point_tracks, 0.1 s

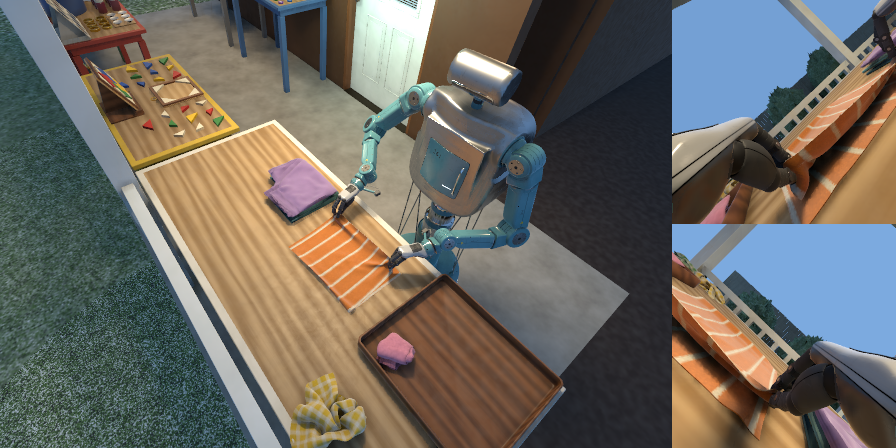R 9 -43 1494, -43 83 37, -56 8 -83, 0, tips 15 37 125, 22 52 126, 3 51 125. L 212 157 1337, -57 65 50, 75 16 64, 0, tips 12 -39 125, 21 -48 125, 9 -51 127. Base. Camera 1970, 4 -64 -77
0: (349.5, 189.0, 1.450)
1: (338.4, 213.0, 1.502)
2: (335.8, 213.2, 1.486)
3: (0.015, 0.037, 0.125)
4: (0.022, 0.052, 0.126)
5: (0.003, 0.051, 0.125)
10: (411.6, 244.4, 1.277)
11: (392.0, 264.1, 1.343)
12: (388.7, 263.6, 1.331)
13: (0.012, -0.039, 0.125)
14: (0.021, -0.048, 0.125)
15: (0.009, -0.051, 0.127)
base: (0.000, 0.000, 0.000)

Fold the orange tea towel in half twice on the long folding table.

0: (348.3, 185.5, 1.428)
1: (336.7, 210.1, 1.478)
2: (334.1, 210.2, 1.461)
3: (0.018, 0.068, 0.112)
4: (0.019, 0.031, 0.116)
5: (0.005, 0.042, 0.121)
10: (411.6, 241.7, 1.255)
11: (391.5, 262.0, 1.320)
12: (388.1, 261.4, 1.307)
13: (0.018, -0.068, 0.111)
14: (0.019, -0.032, 0.117)
15: (0.005, -0.038, 0.120)
